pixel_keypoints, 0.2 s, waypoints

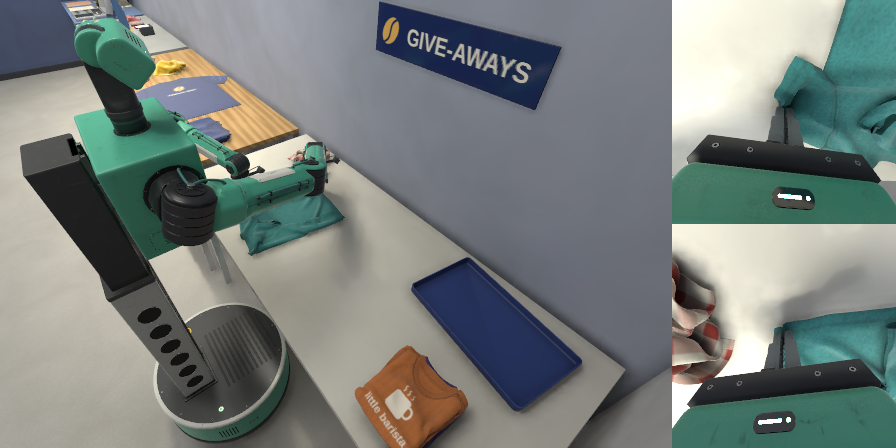R -81 -144 1515, 1 73 69, 54 58 -62, 4. L -376 -76 1444, 1 73 68, 48 60 -64, 3. Base. Camera 950, 0 -73 -69

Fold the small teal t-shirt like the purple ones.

R480418501481450498481452504 L406439502412474504411472499 B500500500
